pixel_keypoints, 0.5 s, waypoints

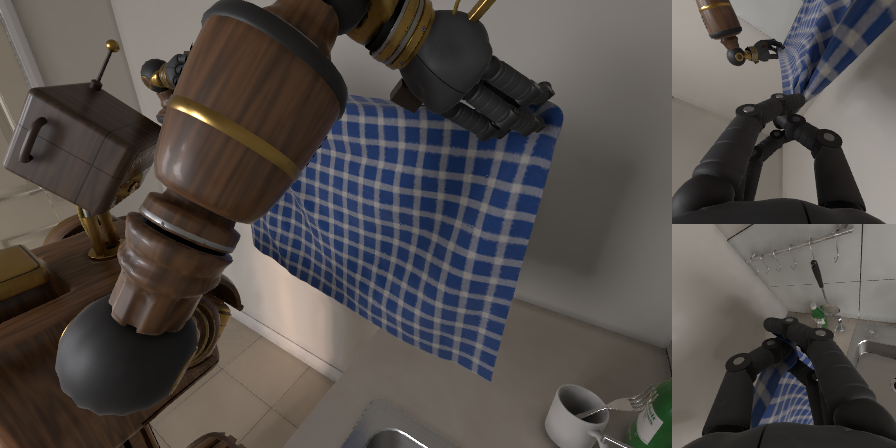R 199 -118 340, 88 34 33, -9 80 -59, 0, tips 0 0 142, 23 -12 140, 0 12 151, -23 -11 140. L -241 -301 658, 81 25 -53, 54 4 84, 0, tips 0 -1 141, 23 13 140, 0 -13 150, -23 12 140. Camera 1569, -2 -89 -45

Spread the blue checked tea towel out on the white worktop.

R593325566673387563679409558t500518488i500500500m500474489r500500500 L353312528389318531381312531t500483488i500500500m500524490r500500500
